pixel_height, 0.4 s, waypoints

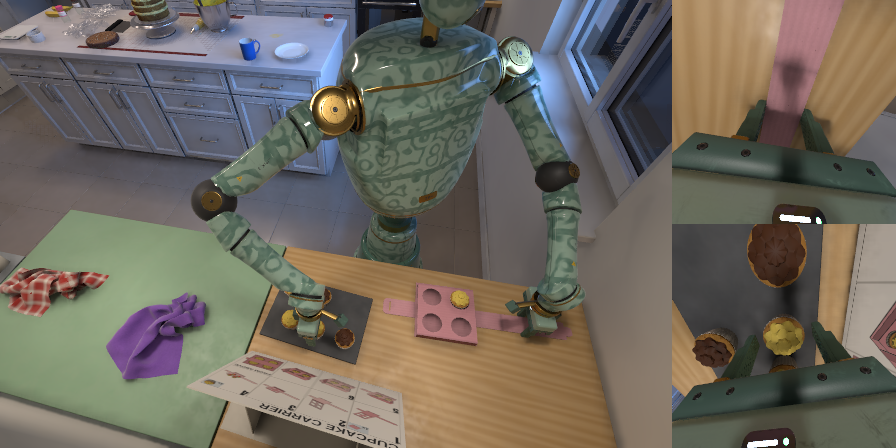R -97 897 336, 0 100 0, -17 0 -99, 74. L 494 928 350, 0 100 0, 16 0 99, 49. Base. Camera 940, -3 79 62, 100 4 0

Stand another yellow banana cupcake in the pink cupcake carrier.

R314327044500500499476 L523323013500500500490
